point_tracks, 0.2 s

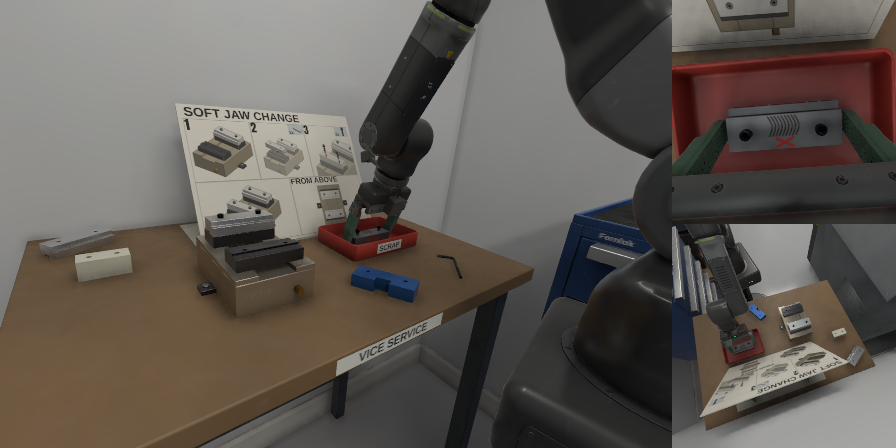R 71 20 735, -27 80 53, 78 -14 60, 110. Camera 265, 7 -95 -31
0: (386.3, 185.3, 0.671)
1: (344.7, 236.9, 0.695)
2: (387.5, 227.8, 0.774)

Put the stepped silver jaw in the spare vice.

0: (389.3, 169.3, 0.657)
1: (346.7, 222.4, 0.682)
2: (390.1, 214.7, 0.760)
